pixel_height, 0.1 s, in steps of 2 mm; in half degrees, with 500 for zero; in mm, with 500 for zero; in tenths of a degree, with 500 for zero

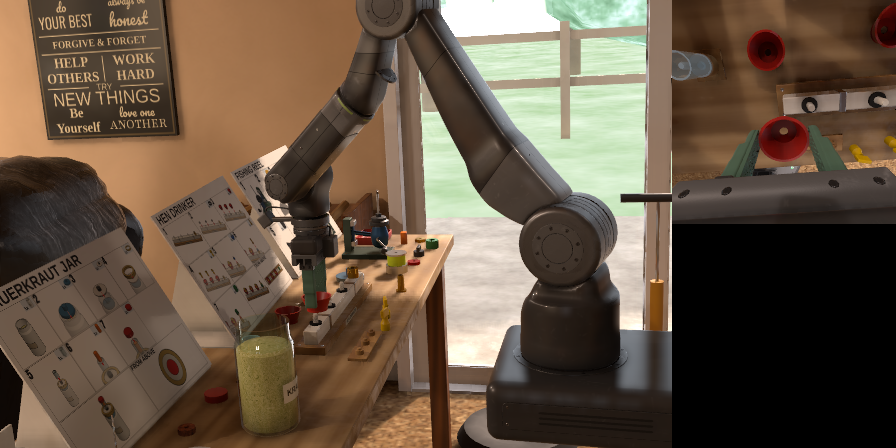R -71 495 1533, 0 100 0, 25 0 97, 55. Base. Camera 1409, -2 23 97, 100 7 0

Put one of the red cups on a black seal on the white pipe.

R313289458501500500495 B500500500
